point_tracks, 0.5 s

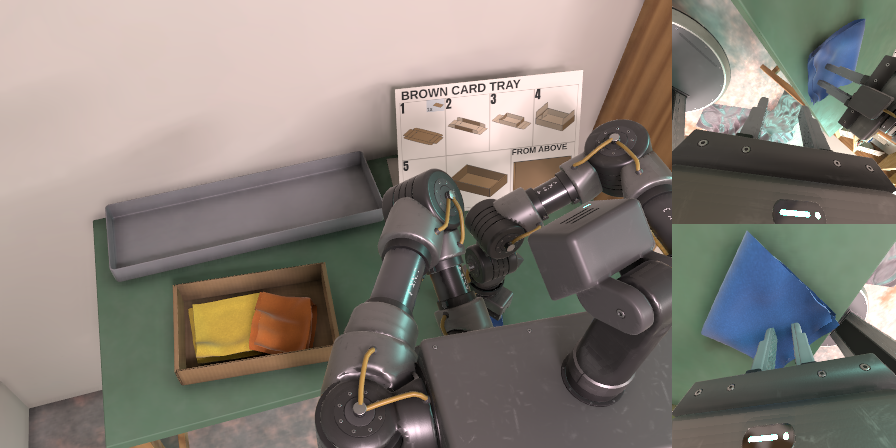R 285 191 1345, 2 61 79, 78 49 -40, 22. L 237 262 1231, 37 17 91, 45 -89 -2, 43. Base. Camera 1203, -2 -61 -79
0: (482.3, 284.4, 1.249)
1: (464.4, 309.7, 1.353)
2: (481.9, 320.8, 1.336)
10: (446.4, 363.2, 1.121)
11: (467.8, 346.8, 1.230)
12: (452.5, 376.4, 1.231)
base: (0.000, 0.000, 0.000)

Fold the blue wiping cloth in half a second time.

0: (489.1, 286.4, 1.250)
1: (472.9, 309.5, 1.356)
2: (485.8, 324.9, 1.334)
10: (446.5, 362.9, 1.122)
11: (467.9, 346.6, 1.230)
12: (452.6, 376.2, 1.231)
